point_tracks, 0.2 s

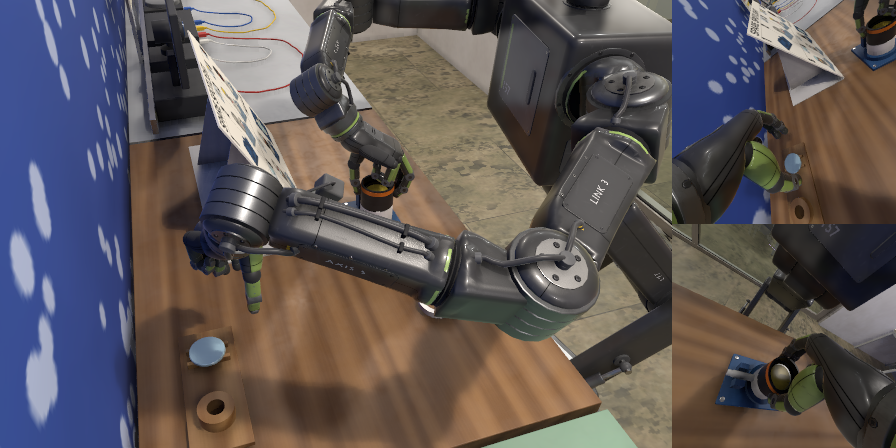R 74 -65 1005, 0 79 62, 100 -1 1, 52, tips 15 13 124, 24 80 125, 5 80 125, -10 43 56, -22 42 51. L -121 75 721, 1 78 62, 48 54 -69, 66, tips 15 -6 124, 24 -87 126, 7 -88 125, -10 -40 66, -21 -39 59. Base. Camera 658, 0 -78 -62
0: (379.3, 126.8, 0.931)
1: (356.4, 186.9, 1.005)
2: (396.3, 186.3, 1.006)
3: (0.015, 0.013, 0.124)
4: (0.024, 0.080, 0.125)
5: (0.005, 0.080, 0.125)
6: (-0.010, 0.043, 0.056)
7: (-0.022, 0.042, 0.051)
10: (228.7, 206.7, 0.647)
11: (253.1, 303.2, 0.691)
12: (228.7, 262.0, 0.751)
13: (0.015, -0.006, 0.124)
14: (0.024, -0.087, 0.126)
15: (0.007, -0.088, 0.125)
16: (-0.010, -0.040, 0.066)
17: (-0.021, -0.039, 0.059)
base: (0.000, 0.000, 0.000)

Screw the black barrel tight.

0: (379.4, 127.2, 0.931)
1: (360.6, 186.0, 1.008)
2: (392.3, 187.8, 1.003)
3: (0.019, 0.035, 0.121)
4: (0.023, 0.069, 0.124)
5: (0.005, 0.072, 0.124)
6: (-0.010, 0.042, 0.056)
10: (228.7, 206.7, 0.647)
11: (253.1, 303.2, 0.691)
12: (228.8, 261.9, 0.751)
13: (0.015, -0.007, 0.124)
16: (-0.010, -0.041, 0.066)
